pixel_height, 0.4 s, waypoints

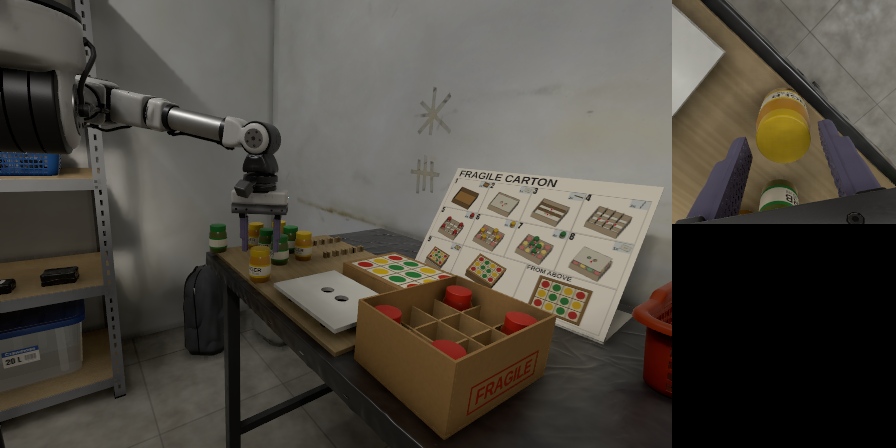R -150 215 700, 0 100 0, -100 0 -7, 54. Base. Camera 302, 1 22 98, 100 -6 0

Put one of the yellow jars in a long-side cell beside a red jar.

R259246083500500500460
